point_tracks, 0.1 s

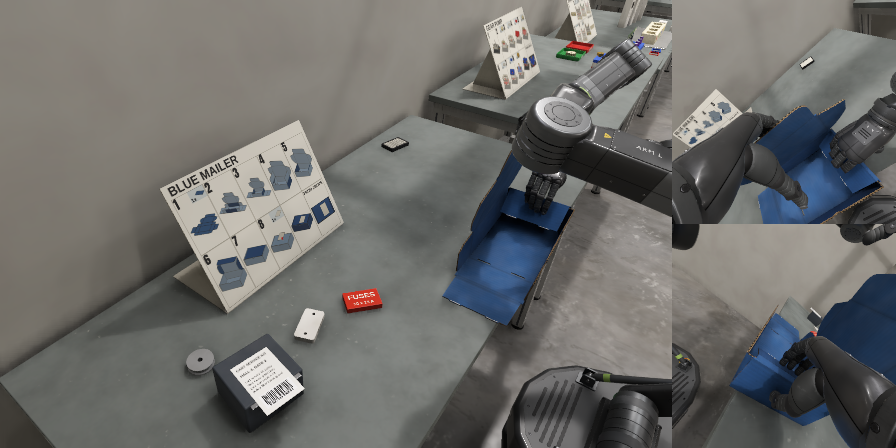R 557 -46 1248, -19 92 36, -55 20 -81, 43, tips 16 21 124, 21 78 125, 4 81 125, -13 77 122, -28 78 110. L 489 -193 1077, 3 82 58, 76 36 -55, 96, tips 15 12 123, 21 -104 124, 4 -106 125, -13 -107 122, -28 -104 102. Base. Camera 1550, 1 -80 -60
0: (559.8, 162.8, 1.205)
1: (545.8, 204.0, 1.274)
2: (541.3, 208.0, 1.223)
3: (0.016, 0.021, 0.124)
4: (0.021, 0.078, 0.125)
5: (0.004, 0.081, 0.125)
6: (-0.013, 0.077, 0.122)
7: (-0.028, 0.078, 0.110)
10: (560.5, 88.1, 1.008)
11: (573.4, 146.1, 1.045)
12: (522.8, 132.8, 1.109)
13: (0.015, 0.012, 0.123)
14: (0.021, -0.104, 0.124)
15: (0.004, -0.106, 0.125)
16: (-0.013, -0.107, 0.122)
17: (-0.028, -0.104, 0.102)
base: (0.000, 0.000, 0.000)

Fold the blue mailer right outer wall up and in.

0: (559.4, 164.0, 1.205)
1: (545.7, 204.5, 1.276)
2: (540.9, 209.3, 1.225)
3: (0.015, 0.017, 0.124)
4: (0.021, 0.077, 0.125)
5: (0.004, 0.077, 0.125)
6: (-0.012, 0.077, 0.122)
7: (-0.028, 0.079, 0.110)
10: (560.4, 88.1, 1.008)
11: (573.2, 146.1, 1.045)
12: (522.8, 132.8, 1.108)
14: (0.021, -0.105, 0.124)
16: (-0.012, -0.107, 0.122)
17: (-0.028, -0.104, 0.103)
